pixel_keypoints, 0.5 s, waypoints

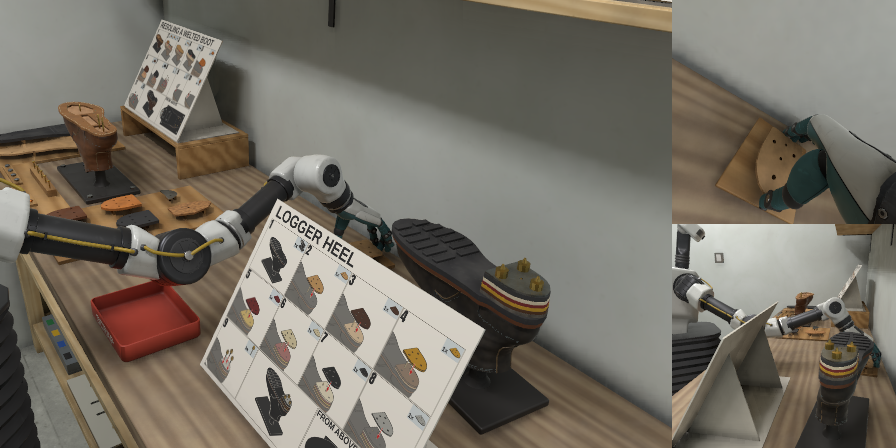R 46 53 1317, -3 89 45, 87 -20 44, 89, tips 17 -5 124, 21 100 126, 4 98 125, -13 107 122, -28 104 102. Base. Camera 658, 4 -90 -44

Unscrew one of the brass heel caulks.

R523454497503538497537522498t499507501i500502499m500494500r500500500 B500500501
